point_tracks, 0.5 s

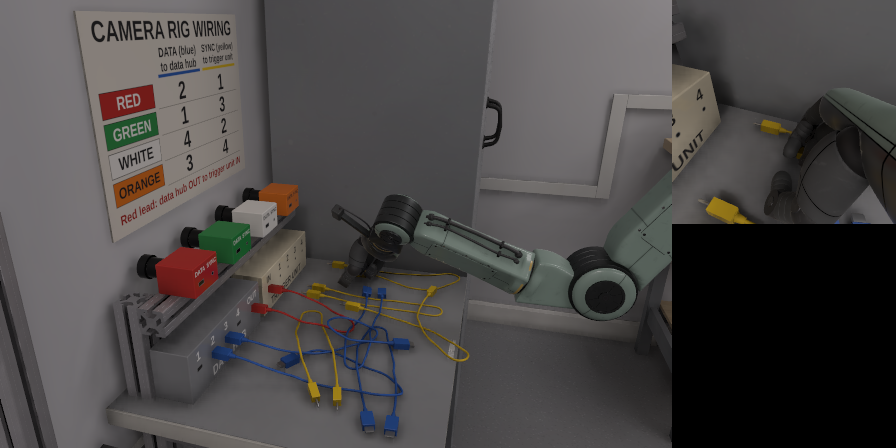R 22 116 1118, -46 76 45, 32 -33 89, 9, tips 22 36 128, 23 76 130, 8 52 90, -13 48 80. Camera 512, 0 -93 -36
0: (373.7, 235.1, 1.064)
1: (343.5, 280.6, 1.105)
2: (347.6, 274.8, 1.131)
3: (0.022, 0.036, 0.128)
4: (0.023, 0.076, 0.130)
5: (0.008, 0.052, 0.090)
6: (-0.013, 0.048, 0.080)

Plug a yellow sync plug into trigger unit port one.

0: (360.2, 228.0, 1.038)
1: (331.0, 275.1, 1.082)
2: (336.2, 269.3, 1.107)
3: (0.022, 0.036, 0.129)
4: (0.024, 0.077, 0.131)
